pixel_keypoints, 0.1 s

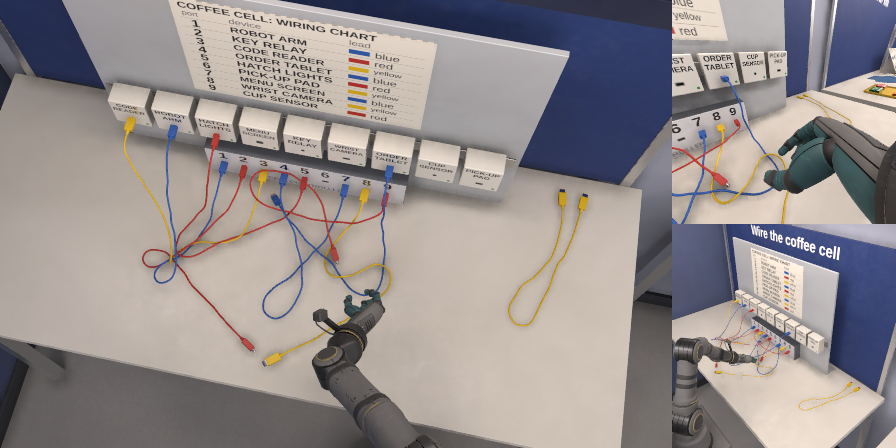R 46 145 1700, -24 -38 89, 94 -31 12, 15, tips 13 20 104, 13 58 105, 5 37 63. Base. Camera 1755, 0 -37 -93

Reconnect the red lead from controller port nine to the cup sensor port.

R525623526505587526518580525t500500500i500499500m500500500 B500500500
